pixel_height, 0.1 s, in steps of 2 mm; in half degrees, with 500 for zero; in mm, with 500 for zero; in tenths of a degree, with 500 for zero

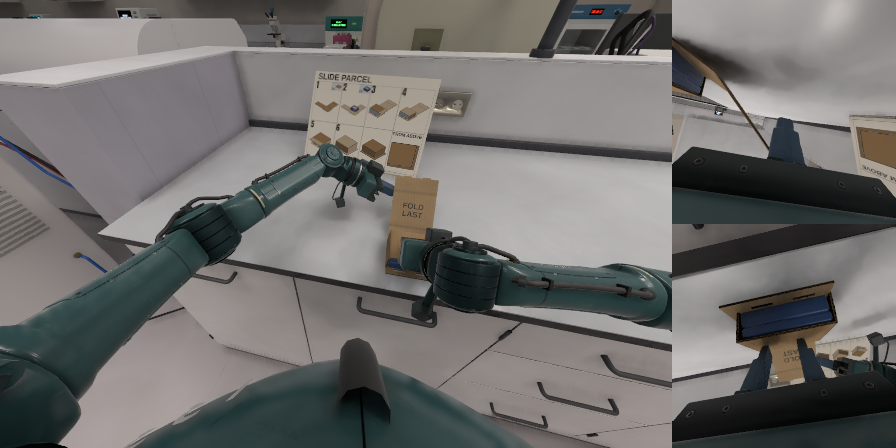R 177 349 312, 13 61 78, -99 0 17, 36. L 164 343 494, 88 46 4, -4 0 100, 0. Base. Camera 1303, 0 68 74, 100 0 0

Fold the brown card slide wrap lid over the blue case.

R420246475499500500500 L398191484500502499501
